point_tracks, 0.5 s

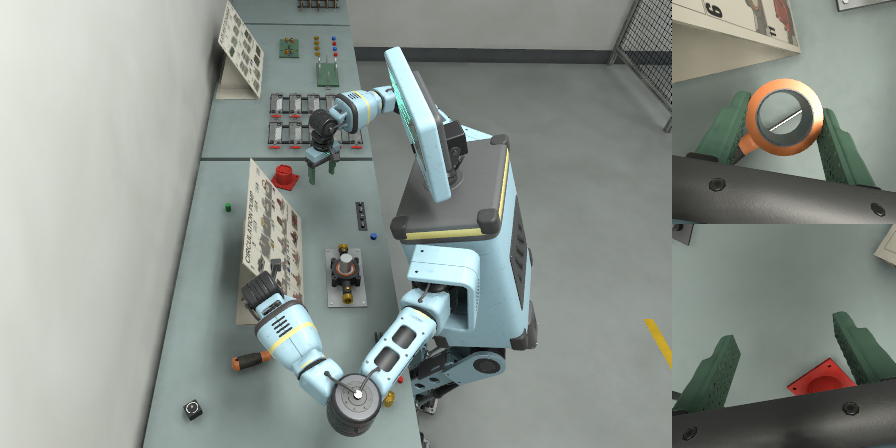R -47 -163 1777, -4 71 70, -74 45 -50, 76. L -136 221 1338, 12 36 93, 93 29 -23, 53. Base. Camera 1260, 4 -71 -70
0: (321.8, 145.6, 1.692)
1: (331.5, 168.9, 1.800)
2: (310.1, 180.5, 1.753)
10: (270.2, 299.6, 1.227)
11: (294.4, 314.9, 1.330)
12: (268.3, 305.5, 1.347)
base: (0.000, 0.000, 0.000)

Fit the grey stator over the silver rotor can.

0: (321.7, 145.6, 1.692)
1: (331.5, 168.9, 1.801)
2: (310.0, 180.4, 1.753)
10: (296.0, 262.3, 1.301)
11: (319.3, 285.6, 1.389)
12: (302.5, 272.0, 1.419)
